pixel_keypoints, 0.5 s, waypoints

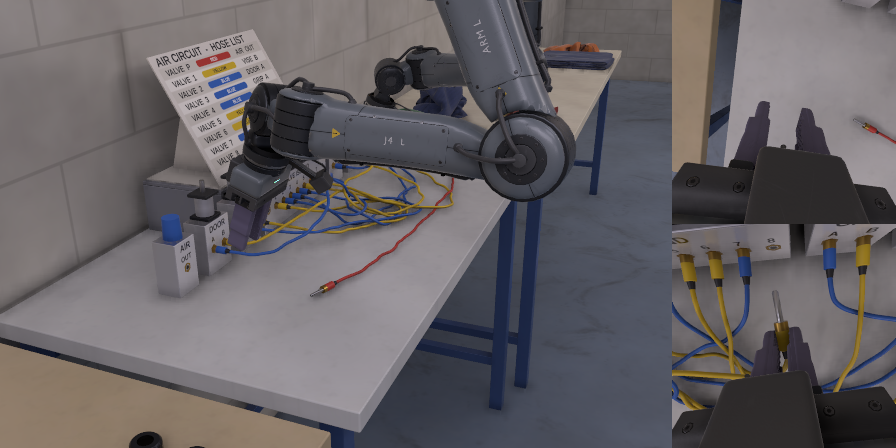R 61 -161 1761, -29 84 46, 32 -37 87, 12. L -137 16 1104, -28 82 50, 42 -36 83, 30. Base. Camera 625, -3 -92 -38

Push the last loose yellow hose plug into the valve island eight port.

R540332520523400526527396519 L427412501 B500500500
